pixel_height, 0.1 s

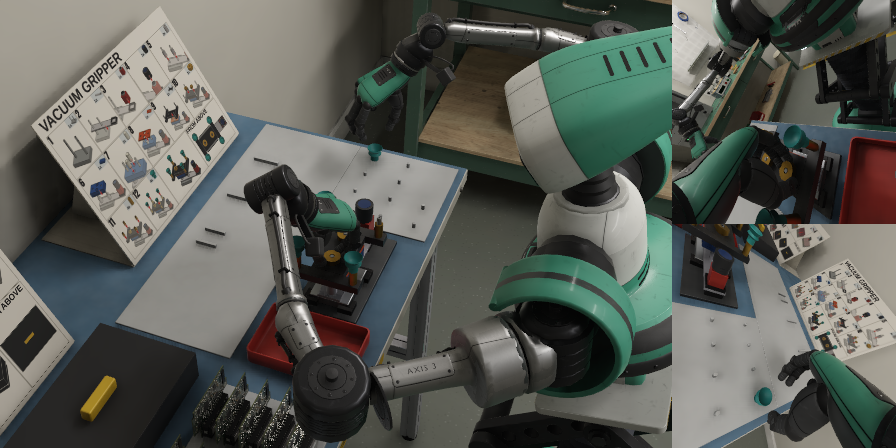R 82 1099 1518, -4 99 10, -91 1 -41, 44, tips 15 18 124, 23 77 125, 6 76 125, -10 40 66, -21 39 59. L -2 1062 1120, -8 98 16, -88 1 -47, 19, tips 17 -30 124, 24 -64 125, 6 -64 125, -10 -40 61, -21 -40 55. Base. Camera 1169, 0 66 75, 100 0 0

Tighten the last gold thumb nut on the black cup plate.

R374128070500500500501t500501500i500500500m501500500r500500500l500500499 L330254108499515500487t500499500i500500500m501500500r500500501l500500501 B500500500
